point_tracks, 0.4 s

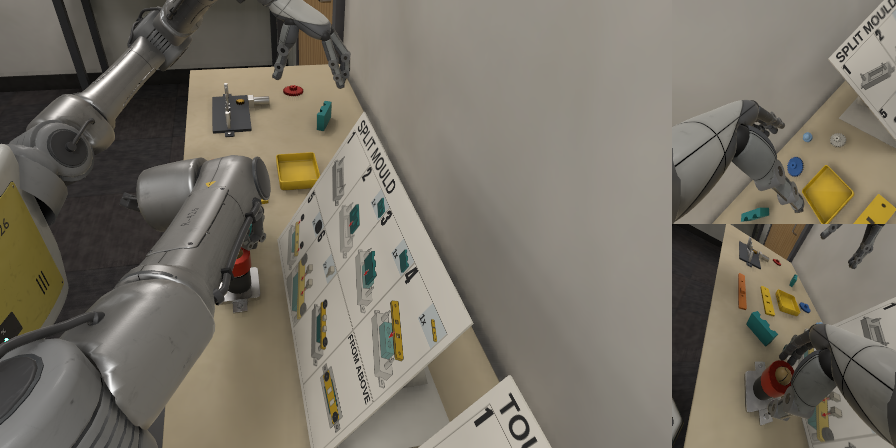R -164 51 760, -4 75 66, 39 -59 70, 66, tips 12 10 134, 26 92 136, 7 92 135, -11 43 71. L -52 -278 888, -4 75 66, -100 -8 3, 104, tips 9 10 133, 25 -112 135, 7 -113 135, -11 -113 131. Camera 625, 4 -75 -66
0: (225.7, 196.4, 0.681)
1: (218.8, 272.4, 0.730)
2: (247.7, 238.3, 0.790)
3: (0.012, 0.010, 0.134)
4: (0.026, 0.092, 0.136)
5: (0.007, 0.092, 0.135)
6: (-0.011, 0.043, 0.071)
10: (307.7, 9.6, 0.809)
11: (275.2, 73.8, 0.890)
12: (340.1, 78.6, 0.886)
13: (0.009, 0.010, 0.133)
14: (0.025, -0.112, 0.135)
15: (0.007, -0.113, 0.135)
16: (-0.011, -0.113, 0.131)

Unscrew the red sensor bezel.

0: (224.5, 196.4, 0.682)
1: (207.6, 264.1, 0.743)
2: (257.8, 245.7, 0.779)
10: (307.1, 9.3, 0.809)
11: (274.7, 73.5, 0.891)
12: (339.6, 78.2, 0.886)
